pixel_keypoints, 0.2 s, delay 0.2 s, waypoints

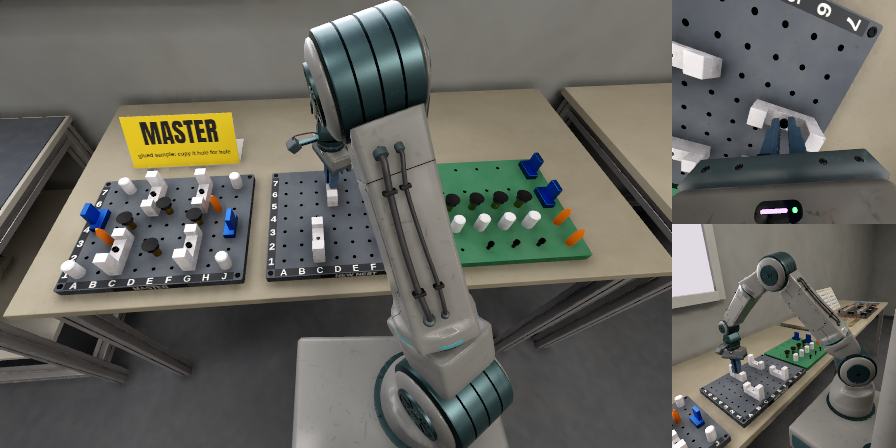R -12 -109 796, 0 58 81, -48 -72 51, 11. Base. Head -1 54. Camera 645, 0 -58 -81

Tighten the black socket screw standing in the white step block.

R494378500493438503496430498 B500500500 E499500
